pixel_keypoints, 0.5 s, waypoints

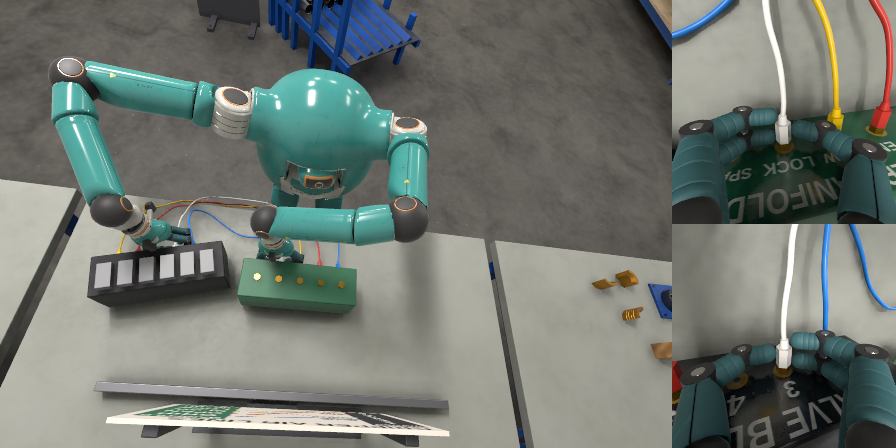R -434 67 885, 15 41 90, 95 -32 -1, 13, tips 0 -16 128, 12 14 129, -12 15 130. L -152 108 919, 0 48 88, 99 13 -7, 13, tips 0 16 128, 12 -14 130, -12 -15 130. Base. Camera 924, 17 -44 -88

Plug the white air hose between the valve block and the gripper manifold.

R306496478329528481344520481t500495501i500505501m500505500 L439513482454544483438541484t500505501i500495500m500495500
